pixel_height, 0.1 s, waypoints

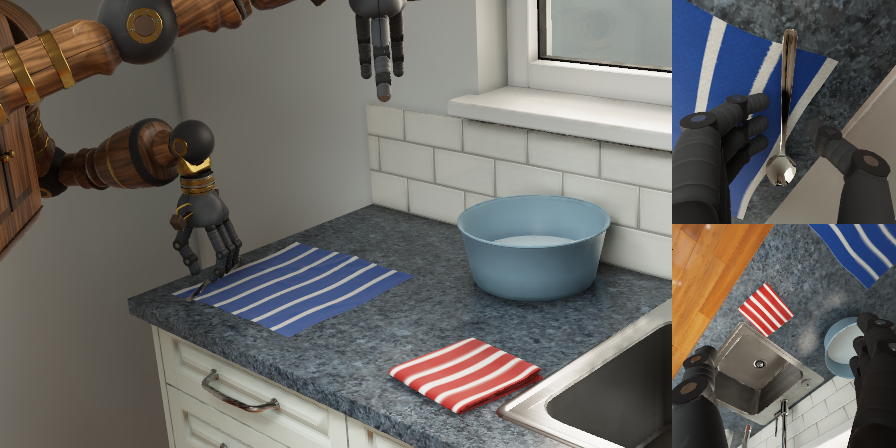R 42 295 1404, 0 100 0, 3 0 100, 126, tips 0 -75 145, 23 74 147, 0 74 147, -23 74 147. L -281 684 1734, 0 100 -1, -91 1 42, 34, tips 0 29 145, 23 -22 147, 0 -22 147, -23 -22 147. Camera 718, -3 34 94, 100 8 0

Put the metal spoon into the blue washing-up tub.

R382076423500500500500 L208268030499500501492t500496499i500502500m500502500r500502500
